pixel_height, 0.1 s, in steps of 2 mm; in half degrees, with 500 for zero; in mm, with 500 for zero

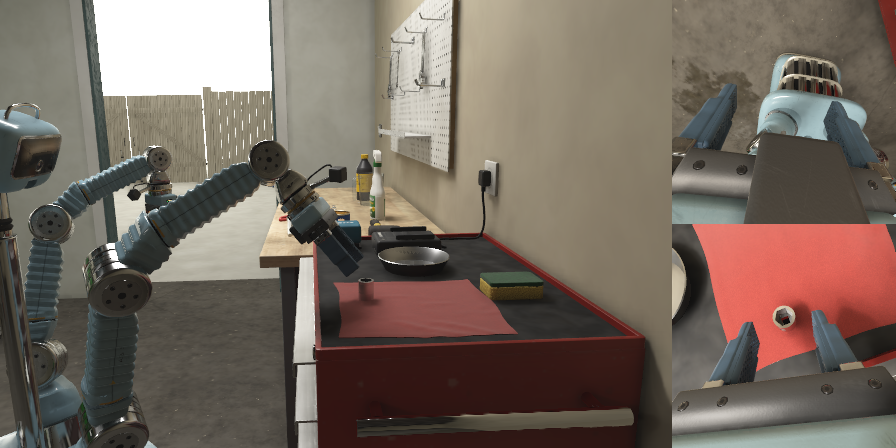R 23 246 875, 63 77 -10, -16 0 -99, 56. L -504 324 1459, 0 100 0, 74 0 -67, 94. Camera 1274, 0 20 98, 100 2 0

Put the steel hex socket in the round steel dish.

R356269507500500500500 L163235475500500500500
